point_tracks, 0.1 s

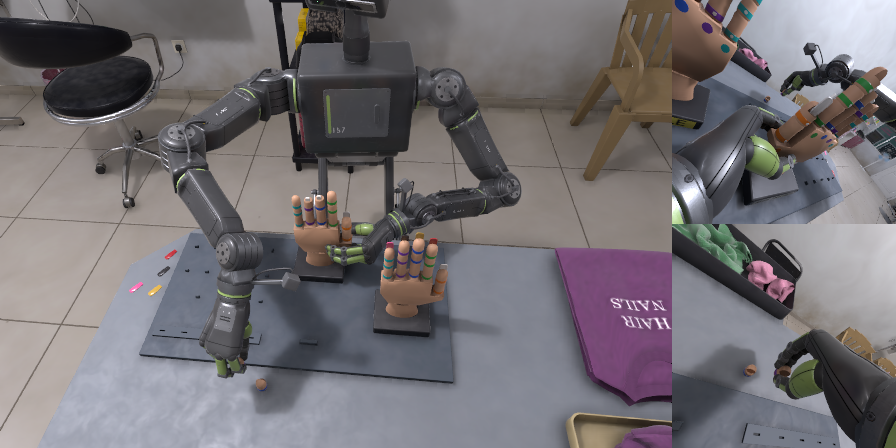R -182 261 821, 1 71 71, -27 68 -68, 8, tips 15 35 124, 23 56 124, 6 61 125, -10 43 56, -22 42 51. L -7 43 986, -98 4 21, 11 -74 66, 22, tips 15 -29 124, 24 -66 125, 6 -66 125, -11 -43 56, -22 -41 51. Base. Camera 871, -4 -66 -75
0: (228.0, 326.1, 0.736)
1: (242.6, 353.7, 0.831)
2: (236.3, 366.9, 0.811)
3: (0.015, 0.035, 0.124)
4: (0.023, 0.056, 0.124)
5: (0.006, 0.061, 0.125)
6: (-0.010, 0.043, 0.056)
7: (-0.022, 0.042, 0.051)
10: (384.7, 240.1, 0.961)
11: (333.1, 234.9, 1.000)
12: (331.0, 249.1, 0.972)
13: (0.015, -0.029, 0.124)
14: (0.024, -0.066, 0.125)
15: (0.006, -0.066, 0.125)
16: (-0.011, -0.043, 0.056)
17: (-0.022, -0.041, 0.051)
base: (0.000, 0.000, 0.000)

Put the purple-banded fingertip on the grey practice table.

0: (230.8, 342.4, 0.763)
1: (243.8, 369.9, 0.854)
2: (239.4, 379.2, 0.840)
3: (0.015, 0.048, 0.120)
4: (0.023, 0.054, 0.124)
5: (0.006, 0.050, 0.121)
7: (-0.021, 0.042, 0.051)
10: (384.4, 240.9, 0.964)
11: (332.7, 238.2, 0.998)
12: (331.3, 247.3, 0.980)
13: (0.015, -0.057, 0.113)
14: (0.021, -0.047, 0.118)
15: (0.005, -0.052, 0.120)
